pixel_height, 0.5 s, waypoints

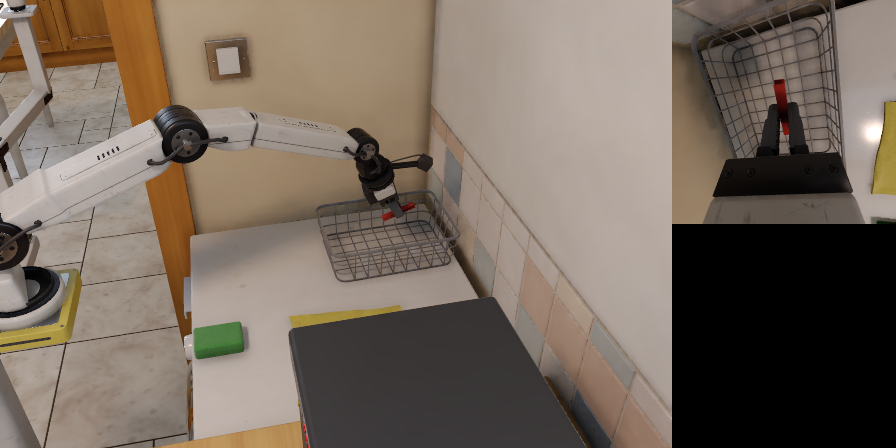R 103 738 1118, 40 90 19, 13 15 -98, 9. Camera 864, -2 57 82, 100 3 0

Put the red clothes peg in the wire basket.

R399223088500500499491
